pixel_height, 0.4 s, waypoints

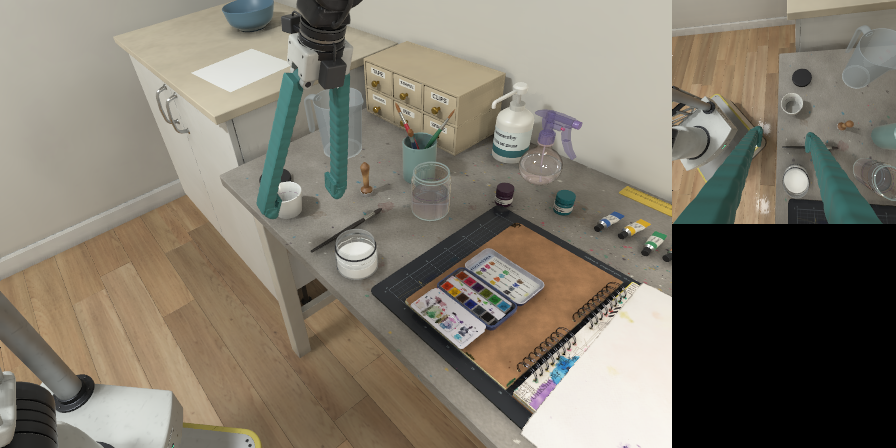R -117 520 689, -24 96 13, 85 14 50, 112. Camera 643, -7 66 75, 99 10 0

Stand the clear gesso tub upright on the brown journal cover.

R339219104493469478500
